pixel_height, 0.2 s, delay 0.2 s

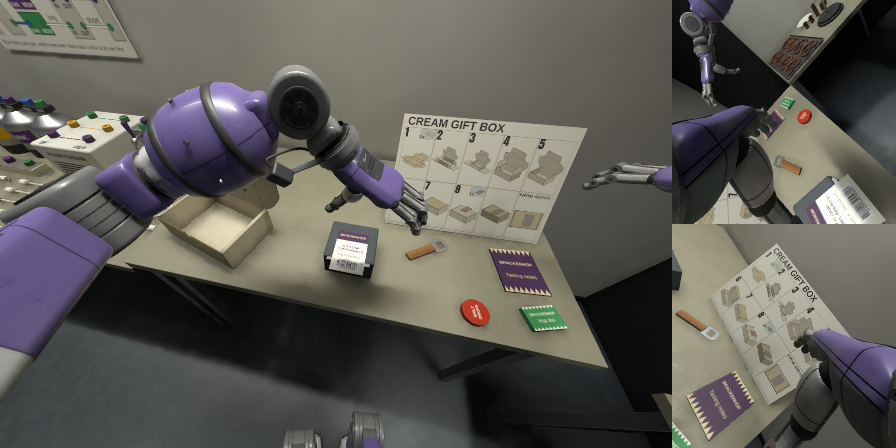R 507 291 250, 8 100 5, -32 -2 95, 96, tips 15 -37 106, 21 130 107, 4 131 108, -13 130 105. L 63 301 263, 6 98 18, -95 0 31, 96, tips 15 30 112, 21 -124 112, 4 -125 114, -12 -125 109. Base. Head 0 50. Camera 522, 0 76 64, 100 0 0

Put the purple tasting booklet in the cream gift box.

R631220231t499500500i500500500m500499500r500499500 L370219221500500500500t500500500i500500500m500500500r500500500 B505433529 E501500
